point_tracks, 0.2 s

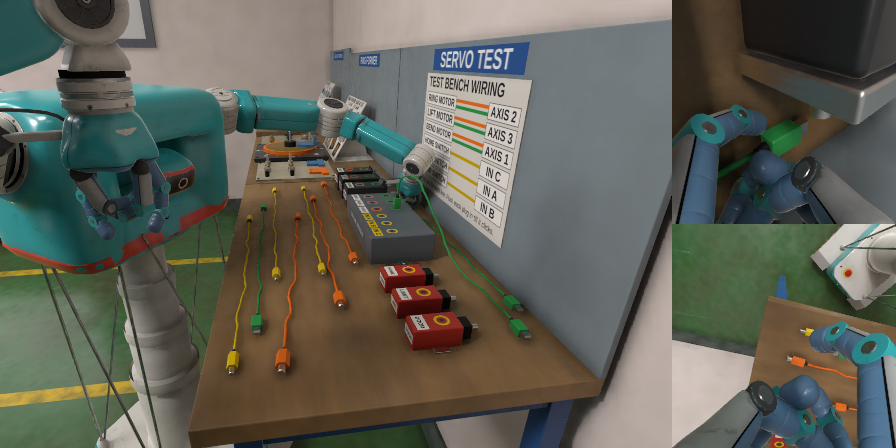R -220 10 408, 0 92 39, 38 -36 85, 0, tips 0 26 79, 32 0 123, 0 32 123, 15 0 92. L 222 -86 1249, -3 42 91, -78 -58 24, 0, tips 0 -26 79, 25 0 123, 0 -25 123, 15 0 93. Base. Camera 1256, 0 -92 -39
0: (102.2, 116.4, 0.362)
1: (120.7, 236.0, 0.400)
2: (136.4, 228.8, 0.417)
3: (0.000, 0.026, 0.079)
4: (0.032, 0.000, 0.123)
5: (0.000, 0.032, 0.123)
6: (0.015, 0.000, 0.092)
10: (410.9, 177.2, 1.141)
11: (400.5, 195.0, 1.252)
12: (405.6, 198.4, 1.247)
13: (0.000, -0.026, 0.079)
14: (0.025, 0.000, 0.123)
15: (0.000, -0.025, 0.123)
16: (0.015, 0.000, 0.093)
base: (0.000, 0.000, 0.000)

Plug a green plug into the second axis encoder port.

0: (102.2, 116.5, 0.362)
1: (120.7, 236.0, 0.400)
2: (136.5, 228.9, 0.417)
3: (0.000, 0.023, 0.084)
6: (0.018, 0.000, 0.084)
10: (413.3, 176.9, 1.141)
11: (402.2, 194.7, 1.252)
12: (407.2, 198.2, 1.247)
13: (0.000, -0.023, 0.085)
16: (0.018, 0.000, 0.084)
